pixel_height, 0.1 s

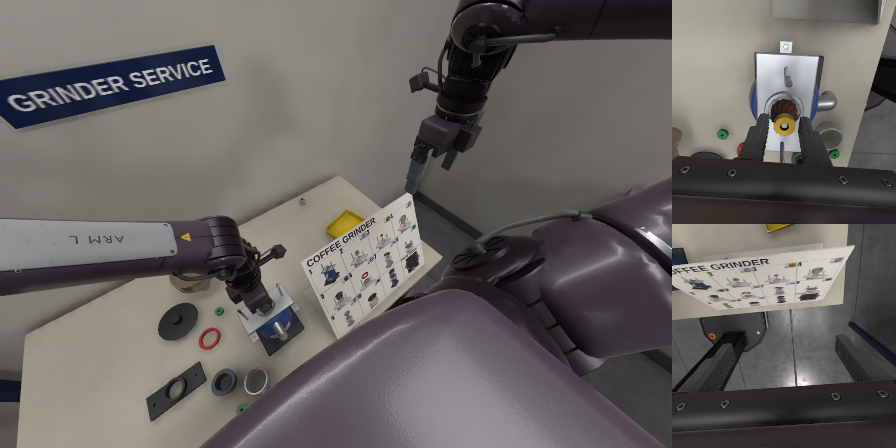R 192 287 366, 0 100 0, 79 0 62, 110. L -192 568 212, 0 100 -1, 60 0 -80, 32. Base. Camera 751, 0 77 63, 100 0 0

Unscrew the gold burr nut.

R430174464 L260300183500559499500 B500500500
